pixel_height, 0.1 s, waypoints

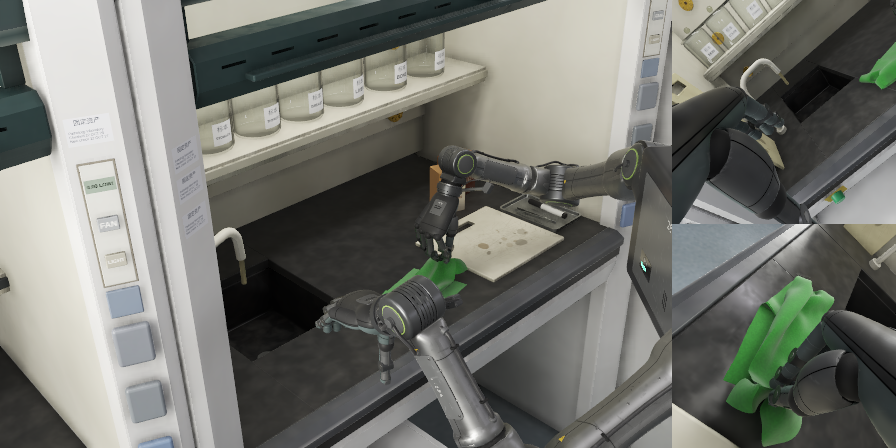R 229 1045 1738, 13 98 14, -67 19 -72, 0, tips 18 45 150, 24 60 149, 4 59 149, -15 58 145, -33 60 130. L 7 838 1096, -14 97 20, 50 25 -83, 114, tips 18 13 147, 25 -124 148, 5 -125 149, -15 -125 145, -33 -123 122. Camera 1117, -2 47 88, 100 5 0

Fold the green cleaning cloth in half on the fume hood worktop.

R437245114495499505500t501518494i500495498m501496498l500501499 L363347279i500500500
